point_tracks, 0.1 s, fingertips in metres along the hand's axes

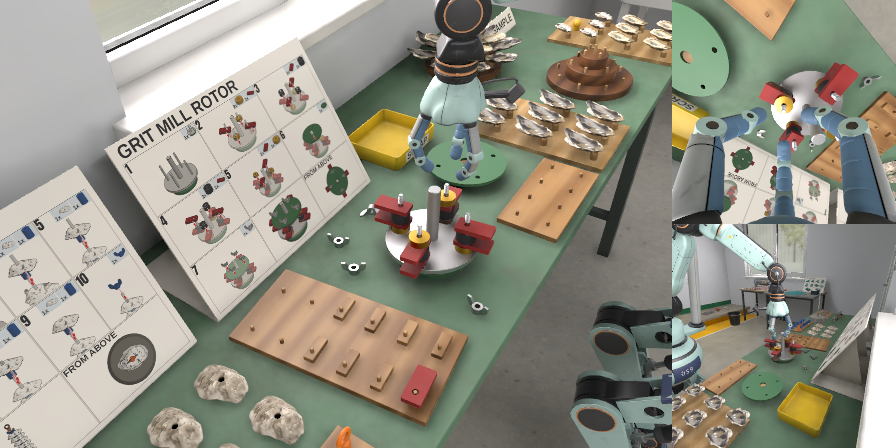R 177 -97 952, 6 76 65, -48 59 -65, 45, tips 0 -31 147, 27 15 147, -26 15 147. Base. Camera 1441, -6 -76 -65
0: (453.1, 92.6, 0.874)
1: (455.1, 150.5, 0.973)
2: (440.1, 172.2, 0.931)
3 thumb: (0.000, -0.031, 0.147)
4 index: (0.027, 0.015, 0.147)
5 middle: (-0.026, 0.015, 0.147)
base: (0.000, 0.000, 0.000)

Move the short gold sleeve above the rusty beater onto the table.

0: (452.8, 96.9, 0.879)
1: (454.9, 154.0, 0.978)
2: (439.7, 176.0, 0.935)
4 index: (0.026, 0.016, 0.147)
5 middle: (-0.027, 0.016, 0.147)
